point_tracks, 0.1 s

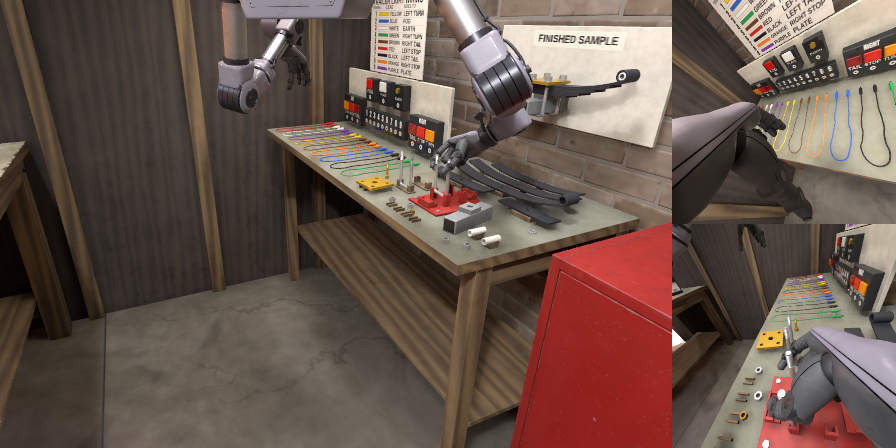R 289 -157 1256, -63 77 8, -28 -33 90, 26, tips 15 17 123, 23 72 124, 5 45 63, -12 43 55, -28 40 50. L -131 -487 1579, 1 91 41, -44 37 -82, 96, tips 15 12 123, 26 -105 124, 5 -106 125, -16 -106 122, -40 -102 103. Base. Camera 1353, -1 -91 -41
0: (466.9, 132.7, 1.246)
1: (442.8, 168.5, 1.236)
2: (434.7, 164.9, 1.277)
3: (0.015, 0.017, 0.123)
4: (0.023, 0.072, 0.124)
5: (0.005, 0.045, 0.063)
6: (-0.012, 0.043, 0.055)
7: (-0.028, 0.040, 0.050)
10: (296.1, 47.1, 1.530)
11: (288.9, 85.9, 1.532)
12: (305.7, 81.8, 1.627)
13: (0.015, 0.012, 0.123)
14: (0.026, -0.105, 0.124)
15: (0.005, -0.106, 0.125)
16: (-0.016, -0.106, 0.122)
17: (-0.040, -0.102, 0.103)
base: (0.000, 0.000, 0.000)

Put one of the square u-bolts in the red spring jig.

0: (466.7, 134.5, 1.248)
1: (441.4, 169.7, 1.244)
2: (435.8, 167.2, 1.273)
3: (0.017, 0.035, 0.121)
4: (0.021, 0.054, 0.120)
5: (0.005, 0.044, 0.063)
6: (-0.012, 0.042, 0.056)
10: (296.2, 47.1, 1.530)
11: (288.9, 85.9, 1.532)
12: (305.7, 81.9, 1.627)
